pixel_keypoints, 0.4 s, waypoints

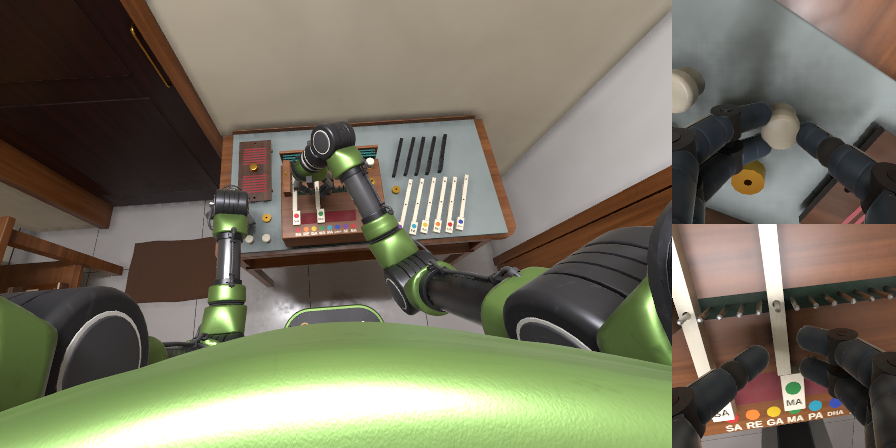R -56 -96 853, 9 35 93, 99 -10 -6, 19, tips 0 -19 146, 12 17 146, -12 17 146. L -286 -21 942, 0 36 93, -50 -81 32, 14, tips 0 16 145, 12 -16 146, -12 -15 145. Base. Camera 918, 0 -36 -93

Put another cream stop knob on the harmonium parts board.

R472417502475451502485449502t500500499i500500500m500500500 L398464502409485500411493504t500483493i500514494m500513494 B500500500
